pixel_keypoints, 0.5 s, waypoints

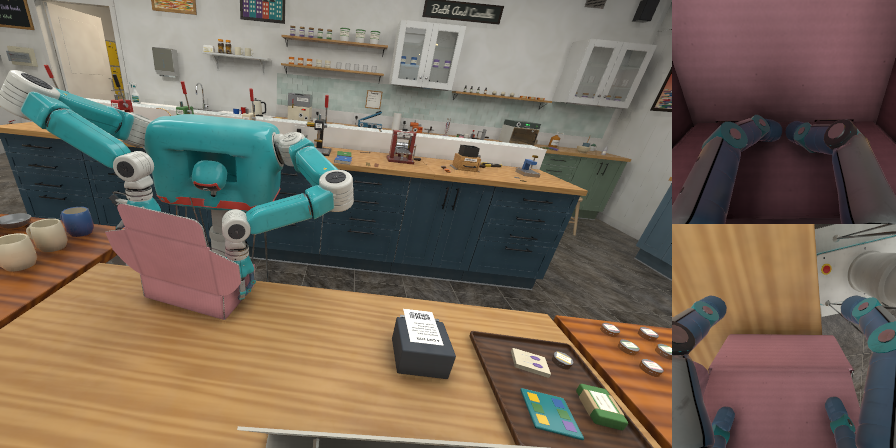R -541 44 866, -9 91 41, 85 -15 51, 108, tips 0 -61 123, 61 0 124, 0 61 124, -71 0 119. L -276 198 857, -9 91 41, -50 -40 77, 10, tips 0 11 122, 12 0 123, 0 -12 122, -12 0 122. Base. Camera 1387, 9 -91 -41

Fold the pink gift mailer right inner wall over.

R313468496292532493346520499t500500500i500500500m500500500r506500503 L401549501403600497404606506t501484490i470497477m504530477r526497482 B500500500
